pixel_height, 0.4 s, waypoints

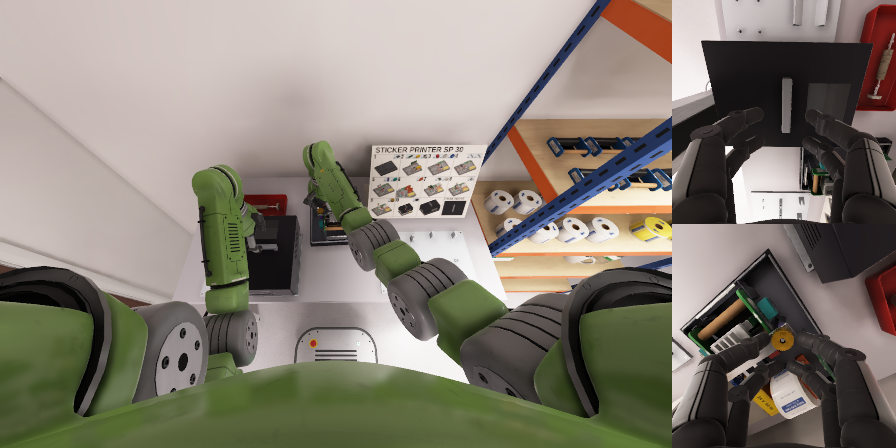R -50 713 485, -1 100 -1, -86 0 52, 27, tips 18 -22 147, 18 21 147, -18 10 146, -18 -8 146. L -251 625 309, 0 100 0, 0 0 100, 46, tips 18 31 147, 18 -31 147, -18 -31 146, -18 31 147. Base. Head 0 60. Camera 827, 0 87 50, 100 0 0

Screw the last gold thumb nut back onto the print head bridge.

R320205113501446500506t500498500i500504500m500513500r500485500 L254237202500500500501t500499500i500500499m500500500r500500500 B500500500
